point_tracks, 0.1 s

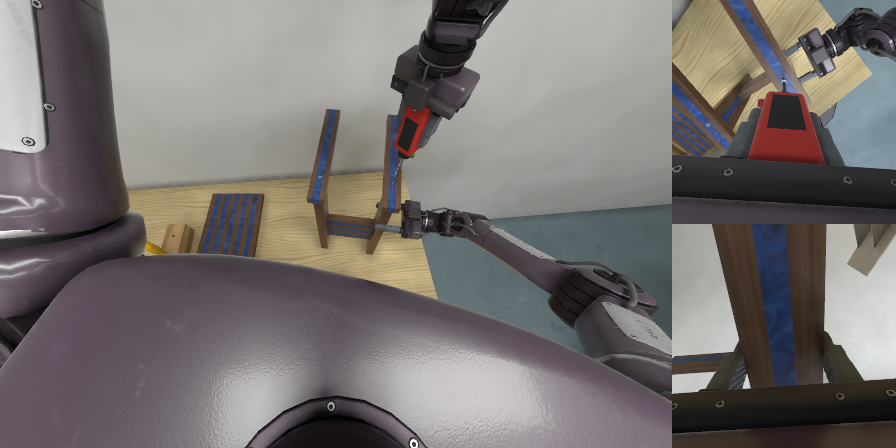R 134 -25 691, -99 -13 5, -14 89 -43, 64. L 144 -171 421, 0 43 90, 72 63 -30, 42. Base. Camera 893, 0 -43 -90
0: (417.7, 219.7, 0.685)
1: (379.1, 203.2, 0.709)
2: (377.7, 227.1, 0.673)
10: (437.6, 63.7, 0.313)
11: (425.2, 140.6, 0.412)
12: (398.3, 124.0, 0.431)
base: (0.000, 0.000, 0.000)

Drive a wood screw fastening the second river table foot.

0: (418.0, 219.4, 0.685)
1: (379.3, 204.3, 0.707)
2: (378.1, 225.2, 0.675)
10: (433.0, 75.3, 0.328)
11: (419.5, 145.7, 0.428)
12: (397.9, 131.8, 0.444)
